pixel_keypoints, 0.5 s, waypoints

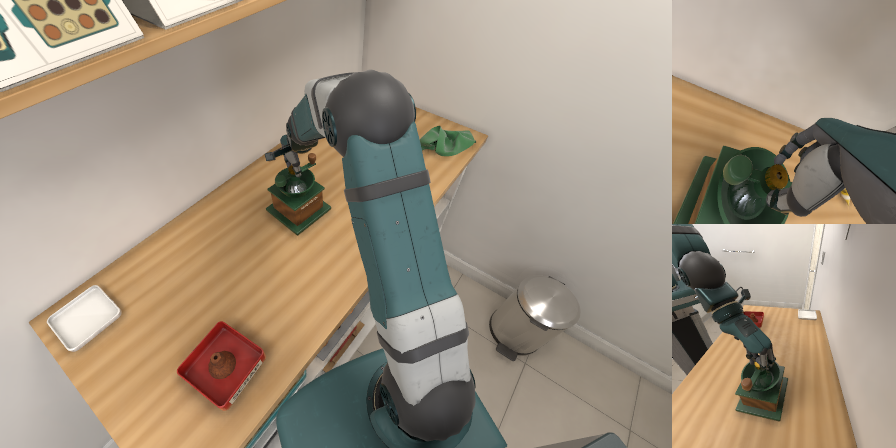R -119 -156 922, 0 62 79, -35 -74 58, 17, tips 9 24 124, 22 68 125, 6 45 71. Camera 803, 0 -62 -78

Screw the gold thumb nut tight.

R452362500458419505456412495t502521497i501479495m500500500
